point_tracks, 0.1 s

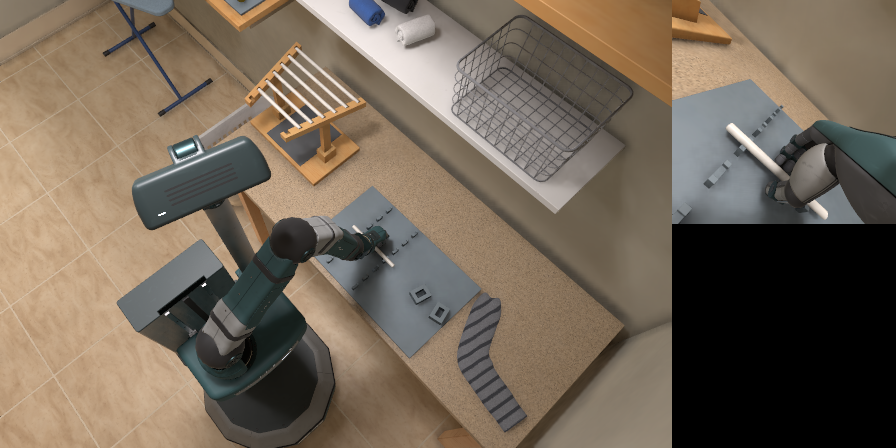R 118 71 1608, 2 41 91, 74 -62 26, 25, tips 15 27 125, 22 66 125, 4 67 125. Base. Camera 1531, -3 -41 -91
0: (373.4, 230.0, 1.499)
1: (366.7, 249.3, 1.602)
2: (376.7, 240.6, 1.614)
3: (0.015, 0.027, 0.125)
4: (0.022, 0.066, 0.125)
5: (0.004, 0.067, 0.125)
base: (0.000, 0.000, 0.000)

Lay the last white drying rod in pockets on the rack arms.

0: (373.6, 229.9, 1.498)
1: (367.5, 248.6, 1.602)
2: (376.1, 241.0, 1.612)
3: (0.015, 0.033, 0.125)
4: (0.022, 0.061, 0.125)
5: (0.004, 0.062, 0.125)
